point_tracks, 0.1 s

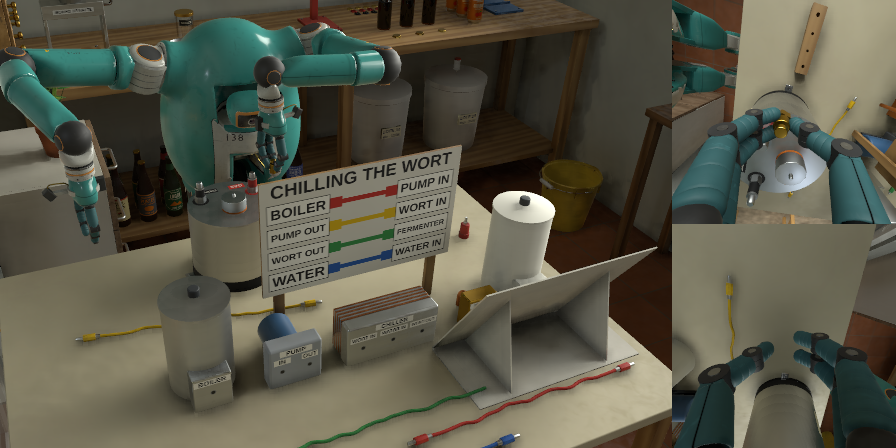R -545 19 1597, -2 84 55, -49 -49 72, 21, tips 0 -20 146, 12 19 147, -12 18 146. L -151 -147 1735, 0 83 56, 58 46 -68, 9, tips 0 13 145, 12 -12 146, -12 -13 147. Base. Camera 1877, 2 -84 -55
0: (82.1, 185.1, 1.531)
1: (93.6, 236.0, 1.582)
2: (89.2, 226.9, 1.612)
3: (0.000, -0.020, 0.146)
4: (0.012, 0.019, 0.147)
5: (-0.012, 0.018, 0.146)
10: (270.8, 117.7, 1.668)
11: (276.2, 165.1, 1.725)
12: (270.1, 160.4, 1.745)
13: (0.000, 0.013, 0.145)
14: (0.012, -0.012, 0.146)
15: (-0.012, -0.013, 0.147)
base: (0.000, 0.000, 0.000)

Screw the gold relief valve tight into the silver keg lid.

0: (81.9, 185.3, 1.531)
1: (93.5, 236.2, 1.582)
2: (89.1, 227.1, 1.612)
3: (0.000, -0.020, 0.145)
10: (260.4, 114.1, 1.639)
11: (265.7, 161.4, 1.700)
12: (260.5, 158.4, 1.712)
13: (0.000, 0.003, 0.141)
14: (0.012, -0.005, 0.144)
15: (-0.012, -0.005, 0.144)
